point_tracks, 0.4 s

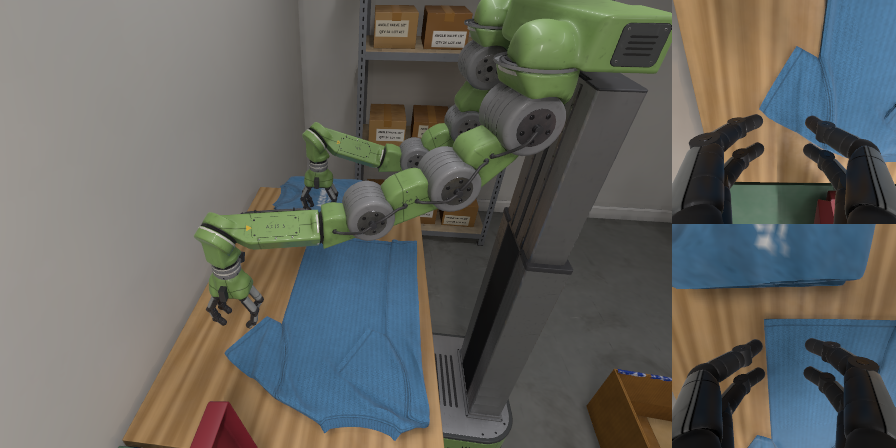R -55 -58 1296, 0 81 59, 99 7 -10, 47, tips 19 -31 147, 18 32 147, -18 31 147, -18 -32 147. L -236 223 914, 1 81 59, 99 7 -10, 47, tips 18 31 147, 18 -32 147, -18 -31 147, -18 32 147. Base. Camera 868, 0 -81 -59
0: (317.9, 175.2, 1.225)
1: (309.4, 205.4, 1.299)
2: (328.6, 206.6, 1.293)
3: (0.019, -0.031, 0.147)
4: (0.018, 0.032, 0.147)
5: (-0.018, 0.031, 0.147)
6: (-0.018, -0.032, 0.147)
10: (228.9, 279.4, 0.843)
11: (250.8, 316.2, 0.911)
12: (224.2, 313.7, 0.918)
13: (0.018, 0.031, 0.147)
14: (0.018, -0.032, 0.147)
15: (-0.018, -0.031, 0.147)
16: (-0.018, 0.032, 0.147)
base: (0.000, 0.000, 0.000)

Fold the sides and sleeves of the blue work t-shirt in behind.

0: (317.8, 187.0, 1.252)
1: (309.6, 216.0, 1.326)
2: (328.4, 217.2, 1.319)
10: (231.6, 293.3, 0.870)
11: (252.8, 328.1, 0.938)
12: (227.0, 325.5, 0.945)
13: (0.018, 0.032, 0.147)
15: (-0.018, -0.032, 0.147)
